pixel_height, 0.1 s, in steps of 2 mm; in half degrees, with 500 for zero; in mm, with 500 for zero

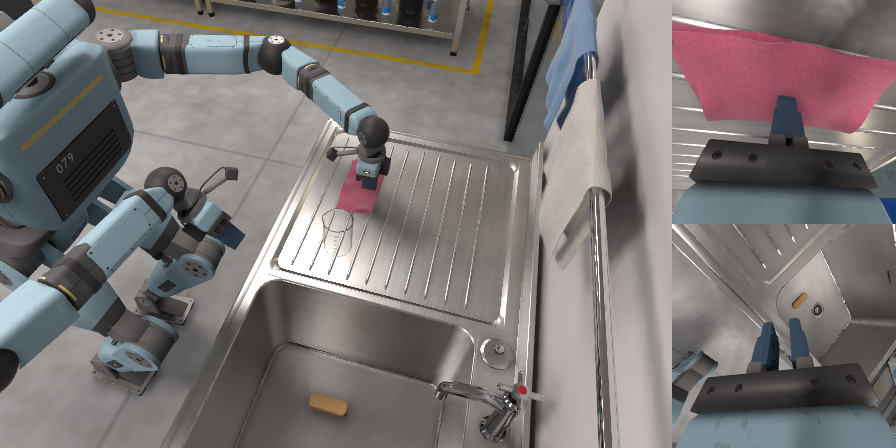R -211 795 634, 61 79 -7, 57 -50 -65, 17. L 92 922 917, 0 100 0, 30 0 95, 0. Camera 1831, 0 76 65, 100 0 0

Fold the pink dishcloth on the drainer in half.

R232237517500500500500 L368182456
